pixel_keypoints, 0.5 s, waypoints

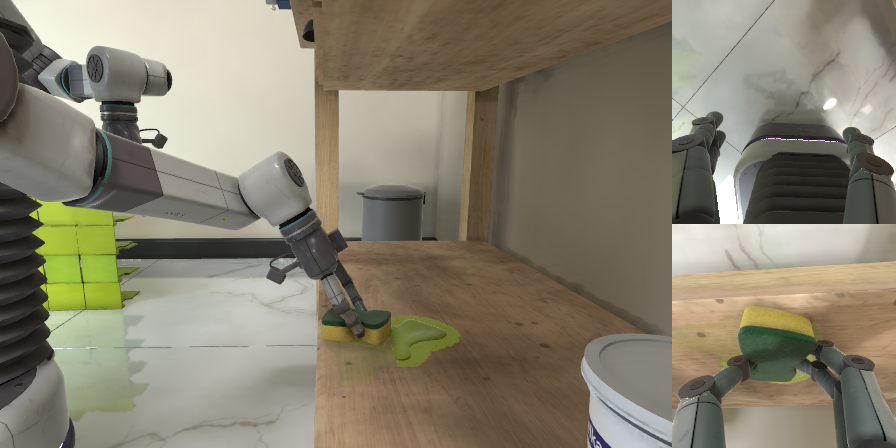R 29 142 610, 50 85 17, -3 -18 98, 40, tips 0 -36 146, 12 23 147, -12 19 147. L -389 -38 741, 0 98 18, 73 13 -67, 126, tips 0 75 145, 12 -74 147, -12 -74 147. Camera 278, 0 -98 -18

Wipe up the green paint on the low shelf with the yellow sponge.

R478521605515616624512603587t500513498i500491498m500493498 L286371500
